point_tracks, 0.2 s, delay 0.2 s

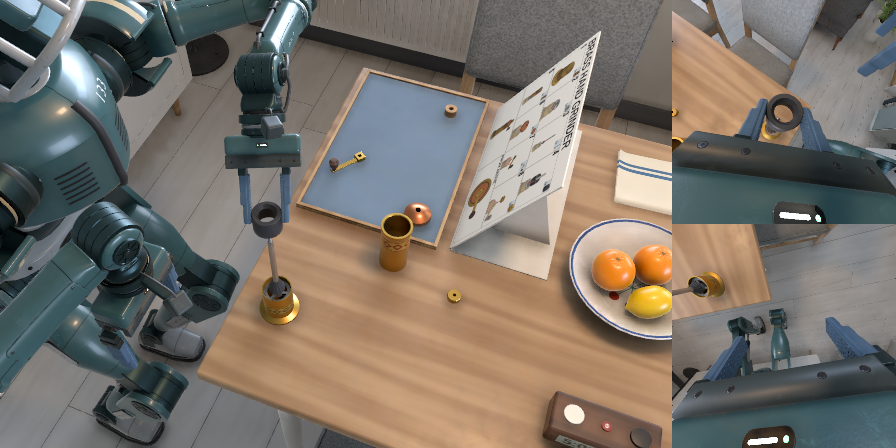R -256 136 920, 0 59 81, -33 76 -56, 110. L -105 -14 1014, 3 99 16, -100 3 -3, 46. Base. Camera 1843, 0 -59 -81
0: (127.2, 276.0, 0.823)
1: (171.4, 283.4, 0.956)
2: (125.4, 363.0, 0.884)
10: (262.0, 134.4, 0.995)
11: (244.0, 214.6, 1.013)
12: (287.3, 213.2, 1.015)
base: (0.000, 0.000, 0.000)

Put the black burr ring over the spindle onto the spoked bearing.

0: (127.1, 275.8, 0.823)
1: (171.3, 283.2, 0.956)
2: (125.3, 362.8, 0.884)
10: (262.3, 141.3, 1.005)
11: (248.0, 220.5, 1.023)
12: (283.8, 219.3, 1.024)
